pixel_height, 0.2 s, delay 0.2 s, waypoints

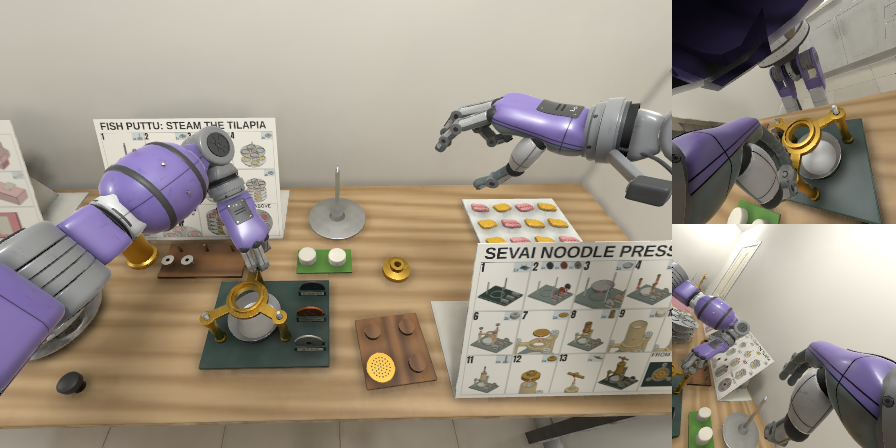R 183 258 351, -38 87 32, -66 -50 56, 60, tips 15 10 124, 24 85 125, 7 85 125, -10 40 66. L -169 496 349, 1 100 0, -61 0 80, 19, tips 17 -30 123, 23 -64 124, 5 -64 124, -10 -43 56. Base. Head 0 48. Camera 621, 0 74 67, 100 0 0

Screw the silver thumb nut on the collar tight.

R464161362500500500499i500500500r500500499 L251259125499500501486t499468486i498514495m500513494r500501500 B499500500 E500496
